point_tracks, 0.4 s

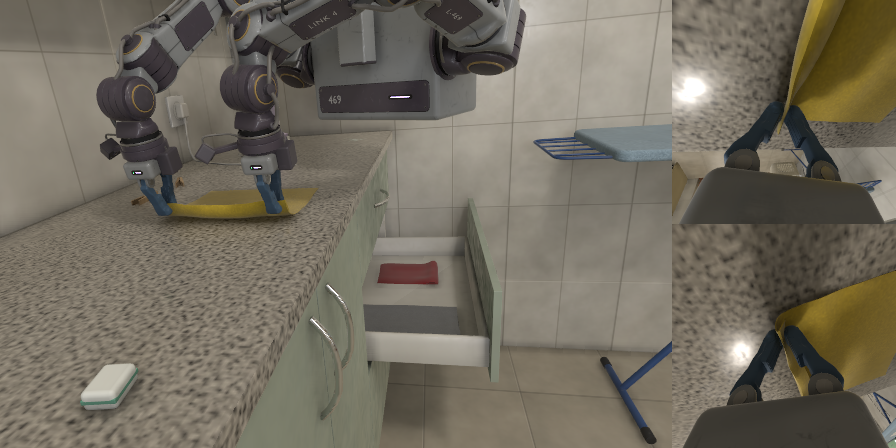R -283 -31 724, 12 86 50, 18 -52 84, 2. L -96 -33 683, 13 86 50, 19 -51 84, 2. Base. Camera 1115, -9 -94 -33
0: (140.0, 135.9, 0.664)
1: (161.7, 207.9, 0.715)
2: (168.5, 201.5, 0.734)
10: (257.6, 128.4, 0.623)
11: (276.1, 198.8, 0.692)
12: (271.7, 205.5, 0.673)
base: (0.000, 0.000, 0.000)

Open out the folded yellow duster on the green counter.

0: (139.6, 139.1, 0.663)
1: (161.7, 210.6, 0.715)
2: (167.8, 204.7, 0.732)
10: (257.4, 131.4, 0.621)
11: (275.6, 202.0, 0.690)
12: (271.6, 208.1, 0.673)
